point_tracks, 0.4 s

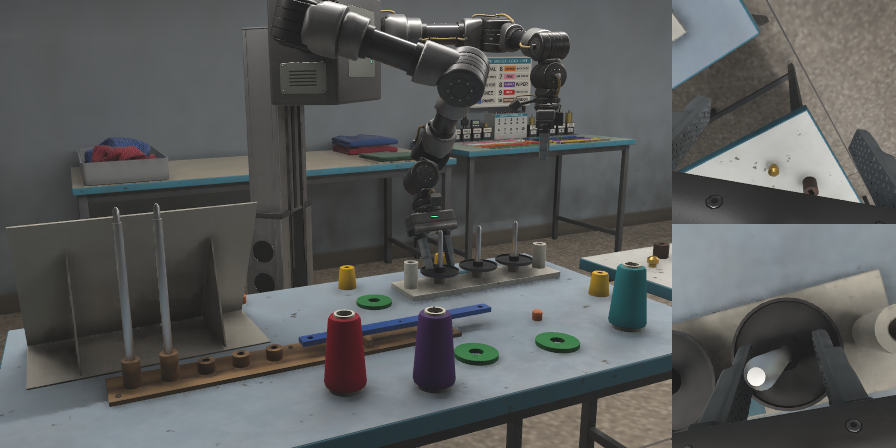R 241 91 1483, 18 96 -21, -94 10 -34, 45. L 575 -195 1764, 2 98 22, 35 -21 91, 110. Camera 485, -2 -98 -22
0: (427.7, 212.8, 1.509)
1: (450.9, 260.5, 1.494)
2: (426.3, 263.9, 1.472)
10: (545.4, 108.4, 1.737)
11: (544.2, 149.9, 1.823)
12: (541.9, 155.3, 1.704)

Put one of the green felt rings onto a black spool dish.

0: (427.9, 199.1, 1.502)
1: (457.8, 246.0, 1.493)
2: (419.8, 251.0, 1.459)
10: (545.3, 108.4, 1.737)
11: (544.1, 149.9, 1.823)
12: (541.9, 155.2, 1.704)
